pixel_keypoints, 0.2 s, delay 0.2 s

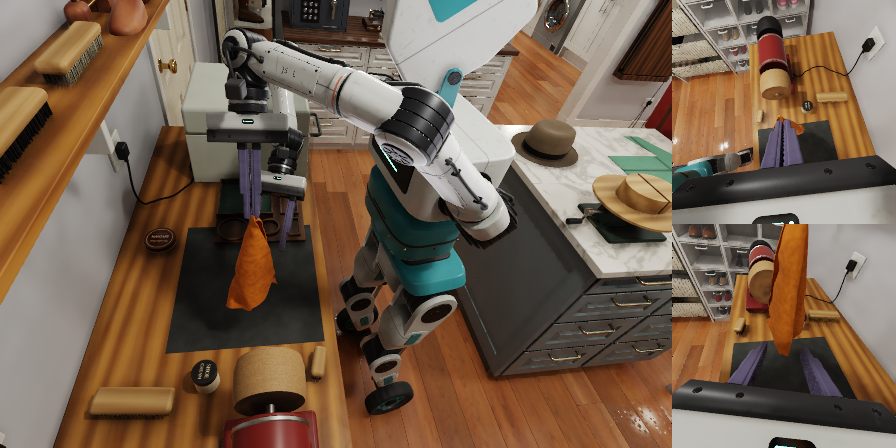R -161 46 854, -17 97 -17, -99 -17 1, 62. L -148 -23 653, -2 97 24, -98 2 -18, 2. Base. Camera 830, 11 -70 -71

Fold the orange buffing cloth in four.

R438475495441553493413547493 L413375500408479499424479501
